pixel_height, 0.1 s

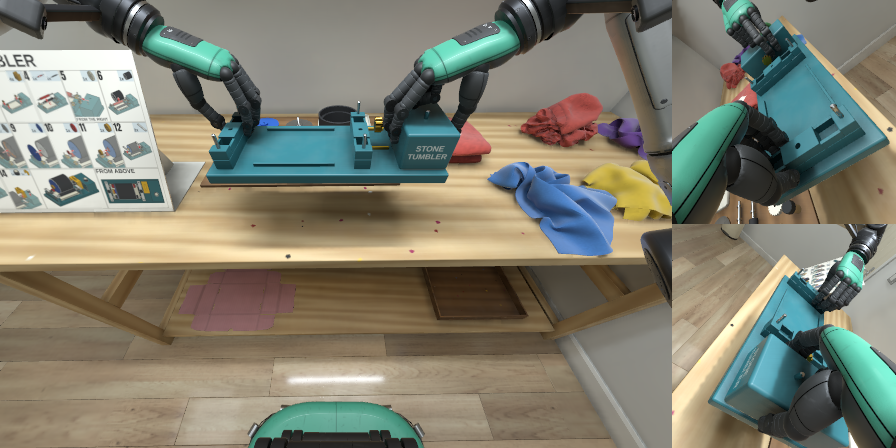R 125 171 316, -16 99 2, -99 -15 -2, 64, tips 15 6 125, 23 85 125, 6 85 125, -10 43 56, -22 42 51. L -163 180 358, 16 99 4, -99 16 -1, 18, tips 14 -30 124, 20 -63 126, 3 -63 126, -13 -64 121, -28 -59 110. Base. Head 0 34. Camera 371, 0 76 64, 100 0 0

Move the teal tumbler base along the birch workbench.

R415155172500500501485t503550487i499477497m500476493r500499500l500500500 L241146161501500499485t505459479i500526488m502513494r501509497l500500500 B500500500
